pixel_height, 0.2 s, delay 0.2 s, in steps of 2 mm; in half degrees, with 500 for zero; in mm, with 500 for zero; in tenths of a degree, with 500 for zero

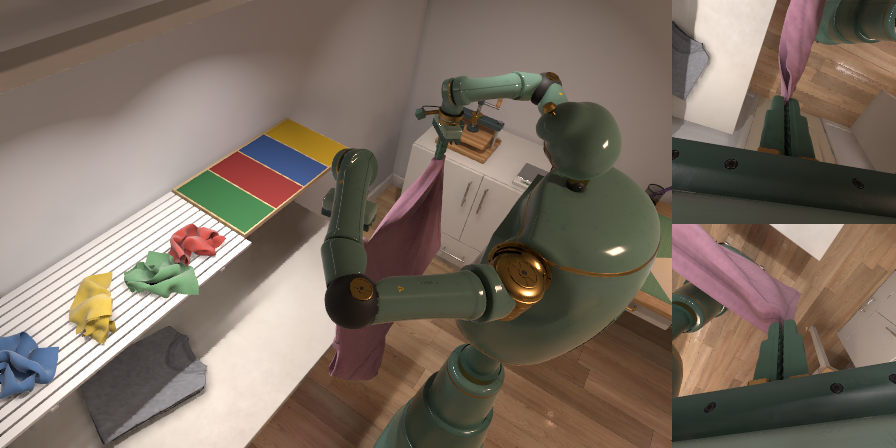R 376 831 1157, 0 100 0, -16 0 99, 2. L 83 792 748, 0 100 0, 90 0 -43, 2. Base. Camera 2302, 5 70 71, 100 -8 0

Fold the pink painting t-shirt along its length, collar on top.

R439154736500500500499 L345239756500500500499
